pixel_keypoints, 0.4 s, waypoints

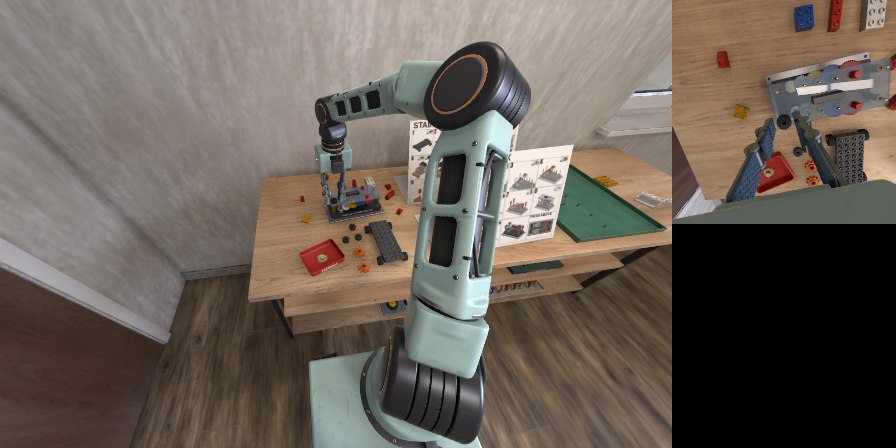R -8 -93 760, 0 66 75, 95 -23 20, 33. Base. Head -8 48. Camera 604, 0 -67 -74

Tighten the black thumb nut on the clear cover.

R496413500492459503501456497 E501499
